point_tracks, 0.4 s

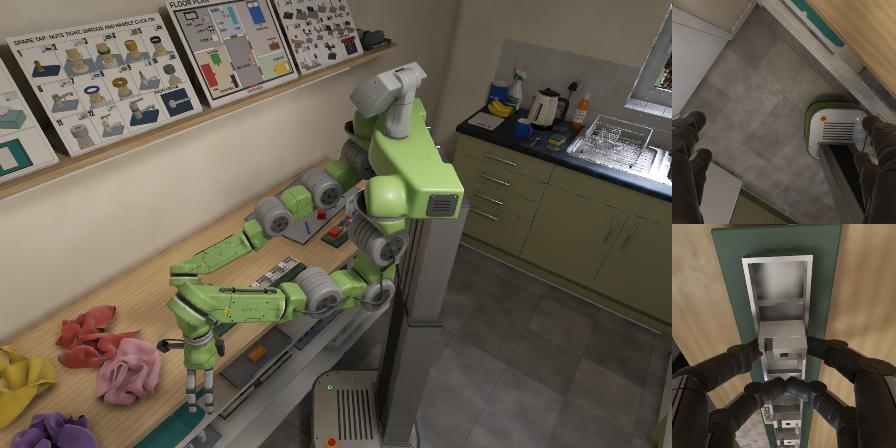R -406 306 1476, 13 63 77, -78 -41 47, 28, tips 18 -21 146, 18 23 146, -18 7 141, -18 -5 141. L -297 359 1032, -5 80 60, -4 -60 80, 126, tips 18 74 147, 18 -74 147, -18 -74 147, -18 74 147. Base. Camera 2068, 5 -80 -60
0: (199.5, 297.2, 1.383)
1: (217.3, 318.9, 1.464)
2: (207.9, 311.5, 1.487)
3: (0.018, -0.021, 0.146)
4: (0.018, 0.023, 0.146)
5: (-0.018, 0.007, 0.141)
6: (-0.018, -0.005, 0.141)
10: (200.0, 345.2, 0.960)
11: (212.6, 351.5, 1.090)
12: (200.6, 407.2, 0.974)
13: (0.018, 0.074, 0.147)
14: (0.018, -0.074, 0.147)
15: (-0.018, -0.074, 0.147)
16: (-0.018, 0.074, 0.147)
base: (0.000, 0.000, 0.000)

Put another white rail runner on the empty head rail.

0: (199.9, 297.1, 1.384)
1: (216.2, 317.6, 1.469)
2: (209.7, 312.5, 1.484)
3: (0.018, -0.008, 0.141)
4: (0.020, 0.002, 0.140)
5: (-0.018, 0.004, 0.140)
6: (-0.018, -0.003, 0.140)
10: (200.5, 344.8, 0.960)
11: (213.0, 351.2, 1.090)
12: (201.1, 406.8, 0.974)
